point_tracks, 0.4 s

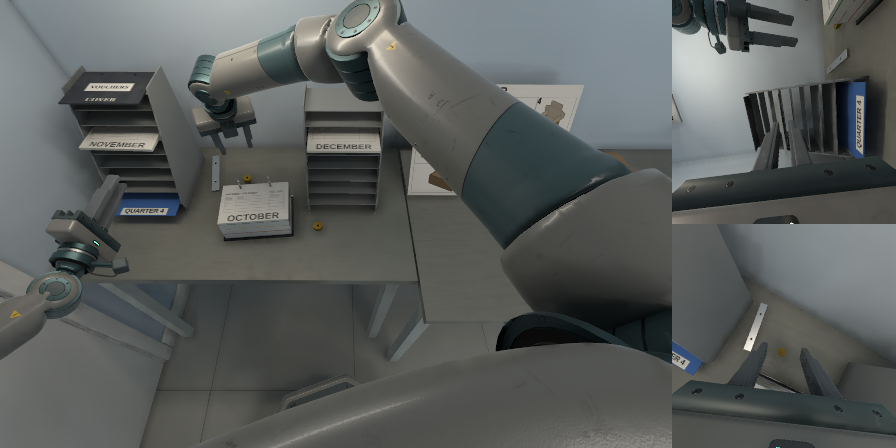R -271 -212 832, -14 23 96, 93 -31 21, 61. L -492 -88 687, 1 -83 56, 0 56 83, 16. Base. Camera 715, 0 -56 -83
0: (225.8, 120.3, 0.717)
1: (219.9, 148.6, 0.824)
2: (249.5, 140.8, 0.841)
10: (90.4, 228.6, 0.620)
11: (119.5, 188.6, 0.702)
12: (110.0, 178.0, 0.672)
base: (0.000, 0.000, 0.000)

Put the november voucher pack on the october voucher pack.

0: (226.0, 120.4, 0.717)
1: (220.0, 148.6, 0.824)
2: (249.6, 140.9, 0.841)
10: (80.2, 206.5, 0.637)
11: (110.2, 170.0, 0.719)
12: (100.6, 158.9, 0.689)
